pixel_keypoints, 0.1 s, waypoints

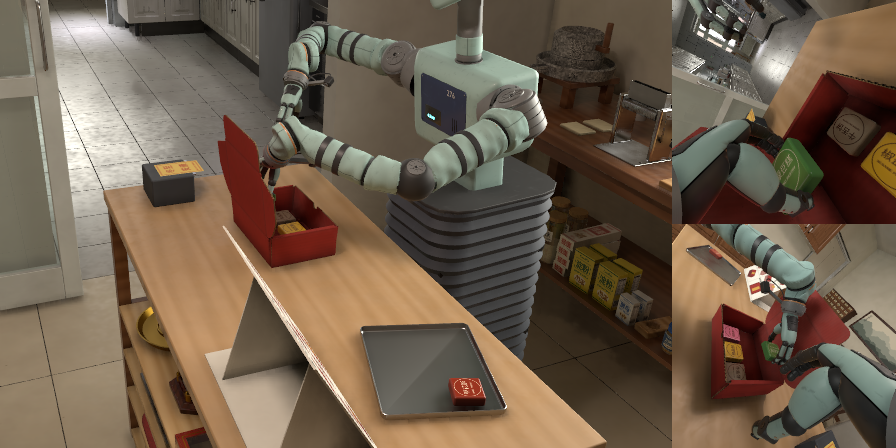R -119 -239 1942, -10 95 30, -31 25 -92, 61, tips 13 3 105, 17 76 106, 3 77 105. L -177 -73 1813, -26 90 34, 44 43 -79, 52, tips 13 -7 104, 18 -71 105, 3 -71 105. Base. Camera 877, 5 -89 -46

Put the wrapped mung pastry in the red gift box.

R456288500458356502446362498t500500500i500500500m500499500 L436418515429494518420479512t500489499i500506500m500504500 B500500500
